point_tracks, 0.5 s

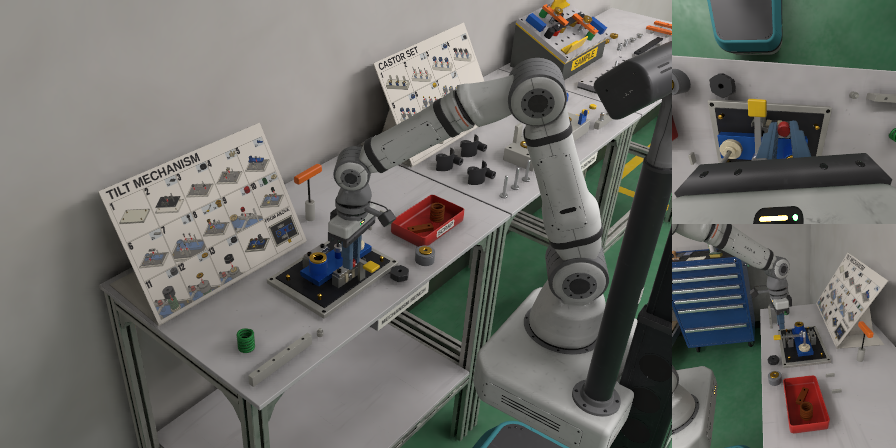R 32 76 1624, -1 82 57, -56 47 -69, 17. Camera 1081, 0 -82 -57
0: (351.3, 211.8, 1.556)
1: (354.9, 254.8, 1.637)
2: (345.5, 263.4, 1.611)

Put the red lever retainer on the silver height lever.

0: (338.6, 178.8, 1.601)
1: (341.5, 224.0, 1.676)
2: (335.4, 227.9, 1.663)
